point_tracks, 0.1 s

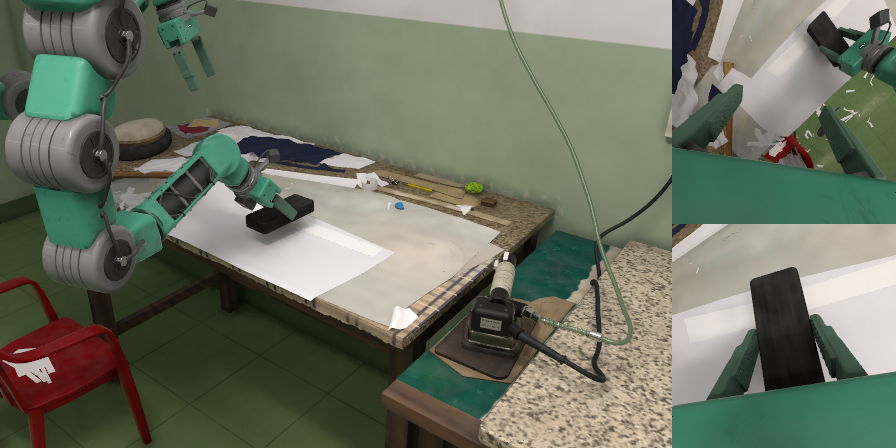R -125 -32 1417, 46 41 79, 75 29 -59, 66. L -307 -335 1423, 33 84 43, -14 49 -86, 104. Camera 1449, 0 -90 -44
0: (250.0, 184.7, 1.322)
1: (266.9, 204.1, 1.442)
2: (293.3, 214.3, 1.391)
10: (177.7, 25.2, 1.372)
11: (191.6, 84.6, 1.370)
12: (209.2, 69.0, 1.477)

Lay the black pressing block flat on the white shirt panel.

0: (230.2, 180.2, 1.345)
1: (246.4, 199.4, 1.464)
2: (270.7, 207.7, 1.424)
10: (177.7, 25.1, 1.372)
11: (191.7, 84.5, 1.370)
12: (209.3, 68.9, 1.477)
